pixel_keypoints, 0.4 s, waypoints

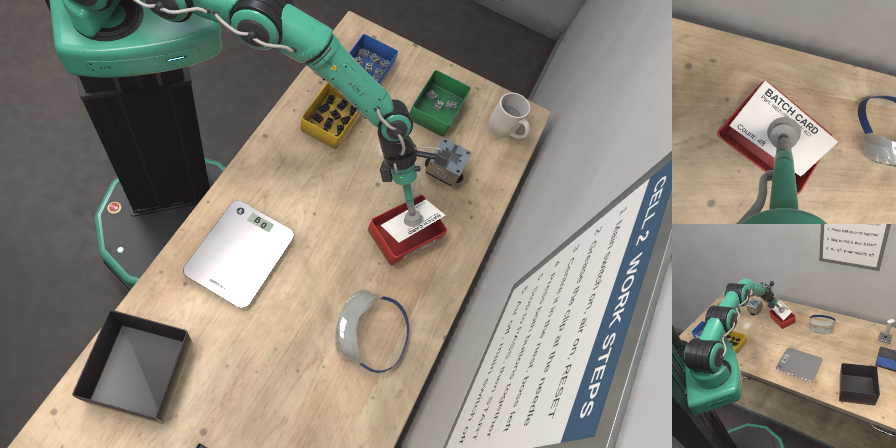R 178 -5 1291, 24 72 65, -27 69 -67, 0. Camera 1213, 11 -43 -90

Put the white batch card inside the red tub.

R562449535571502532570511533
